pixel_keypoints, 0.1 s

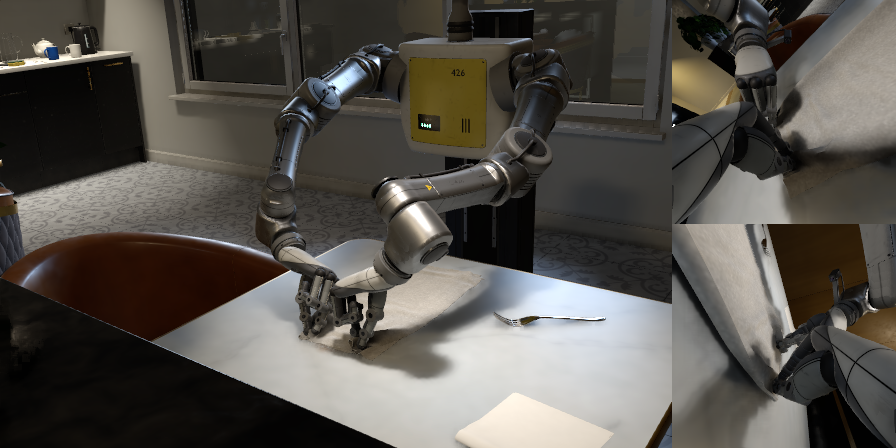R -43 180 1216, -11 93 -35, 82 -12 -57, 0, tips 17 44 134, 18 59 135, 7 49 68, -11 47 60. L 36 194 1168, -7 97 23, 82 18 -54, 0, tips 17 -42 135, 23 -55 136, 7 -48 68, -11 -46 60. Camera 588, -6 -94 -33

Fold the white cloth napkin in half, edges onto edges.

R483557501470653501479653501t501509497i501492497m500499501r500500500 L525572501525675501515671501t502482494i498517493m500500500r500500500
